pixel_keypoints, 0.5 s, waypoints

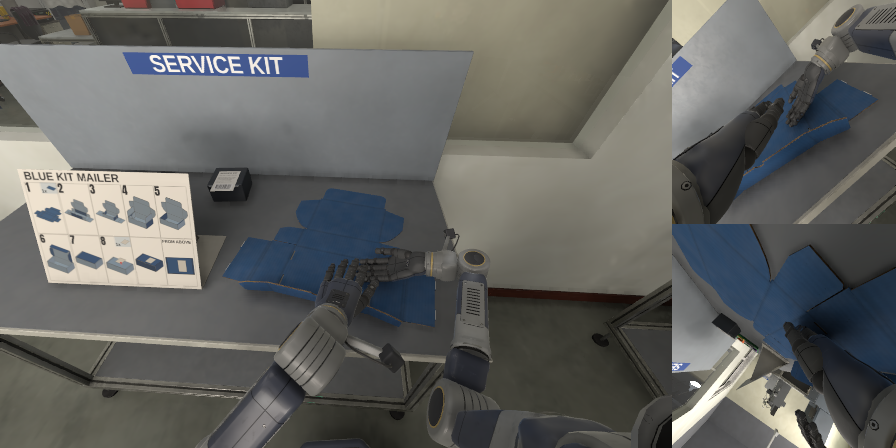R 90 55 678, -88 -46 -15, -40 52 75, 27, tips 55 104 74, 27 143 97, 4 149 106, -18 144 98, -39 121 88. L 27 183 561, 7 54 84, -28 82 -50, 30, tips 55 -104 74, 27 -143 97, 5 -153 102, -18 -145 97, -40 -123 86. Base. Camera 1475, 0 -71 -70

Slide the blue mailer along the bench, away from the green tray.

R573564507539527506529543516t500500500i500500500m500521467r500501498l500502497 L515586513514631516519593517t500500500i500500500m500500500r500500500l500500500 B500500500
